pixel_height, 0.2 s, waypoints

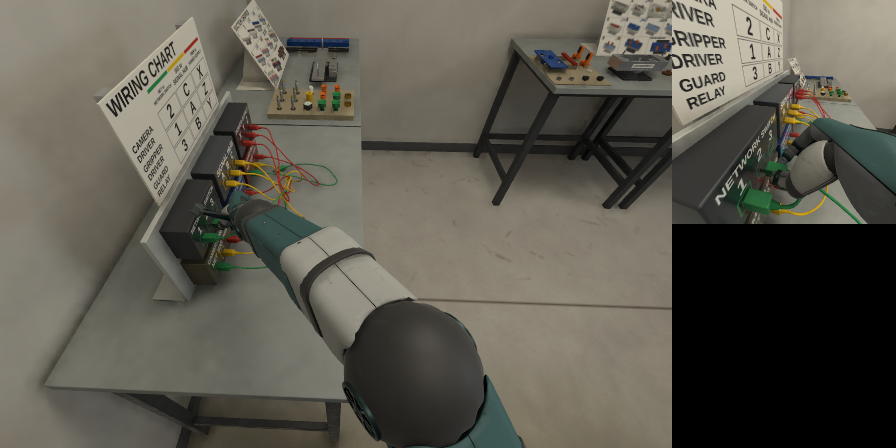R -260 533 473, -65 76 8, 12 0 99, 1, tips 15 37 124, 15 61 125, 6 45 63. Base. Head 53 49. Camera 698, 0 75 66, 100 0 0

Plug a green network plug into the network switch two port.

R221221164500500500499t505535481i508463479m500500501 B500500500
